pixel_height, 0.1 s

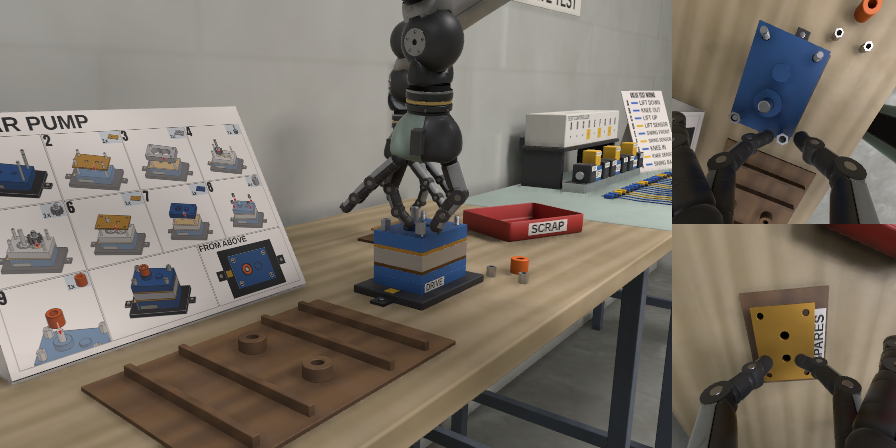R 136 217 1179, 0 100 -1, 74 0 -67, 24, tips 0 -22 145, 23 103 129, 0 20 147, -23 102 129. L 117 170 809, -1 99 14, 92 6 -39, 22, tips 0 20 145, 23 -102 129, 0 -19 147, -23 -103 129. Base. Camera 287, 0 21 98, 100 1 0

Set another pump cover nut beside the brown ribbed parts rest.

R404203070500500500500t500499500i500500500m500500500r500500500 L422218117500501500499t500500500i500500500m500500500r500500500 B500500500
